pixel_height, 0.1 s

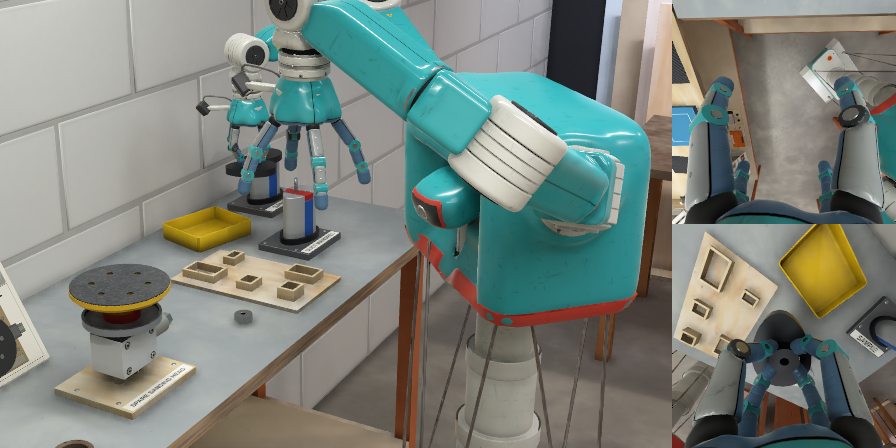R -168 606 1931, 0 100 0, 61 0 79, 24, tips 0 -18 123, 19 0 122, 0 20 122, -19 0 122. L -33 383 1139, 0 100 0, -28 0 96, 126, tips 0 73 123, 73 0 123, 0 -73 123, -73 0 123. Base. Camera 801, 0 36 93, 100 -1 0

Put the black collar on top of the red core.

R269155197500455500485t500527482i465500474m500464473r536500473 L304179418500500500500 B500500500
